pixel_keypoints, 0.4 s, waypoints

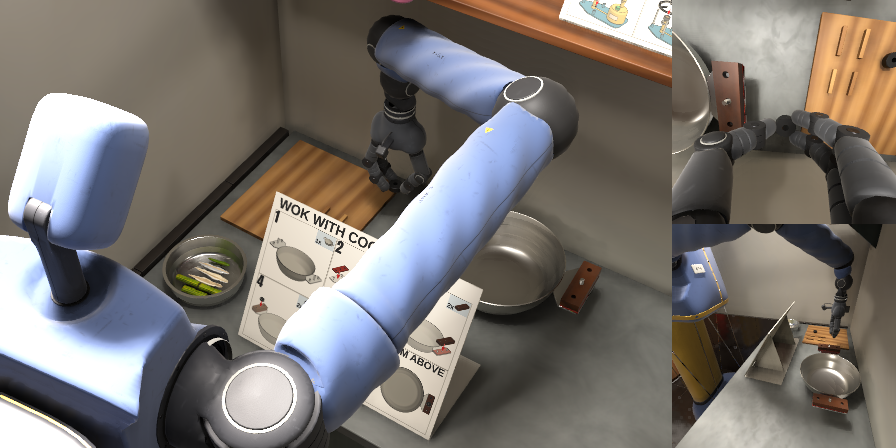R 121 -85 2010, 1 68 73, -85 -37 36, 18, tips 0 -21 176, 15 19 178, -15 18 178. Base. Camera 1549, -1 -68 -73

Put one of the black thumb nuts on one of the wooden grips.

R579379490581449492571443489t500506498i500496499m500494498 B500500500
